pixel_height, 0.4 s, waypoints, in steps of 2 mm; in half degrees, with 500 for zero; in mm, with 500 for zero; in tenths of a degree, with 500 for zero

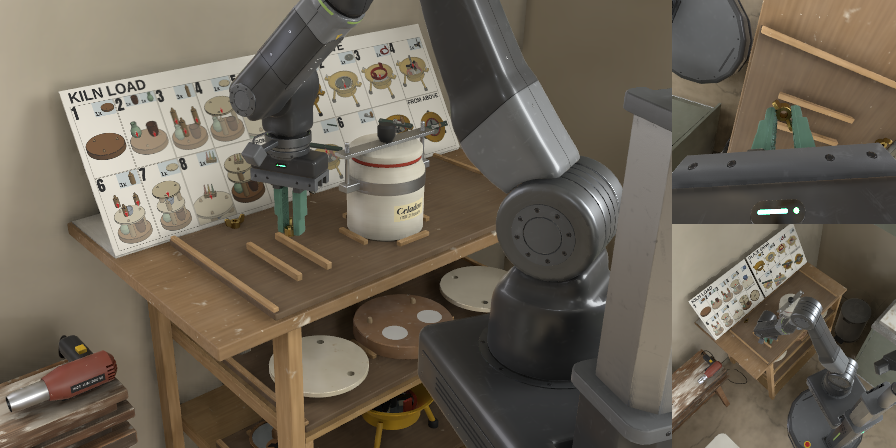R -76 542 1149, 0 100 -1, -90 0 44, 17. Base. Camera 1473, 0 43 90, 100 1 0

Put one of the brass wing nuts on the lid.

R324149509501500500484 B500500500
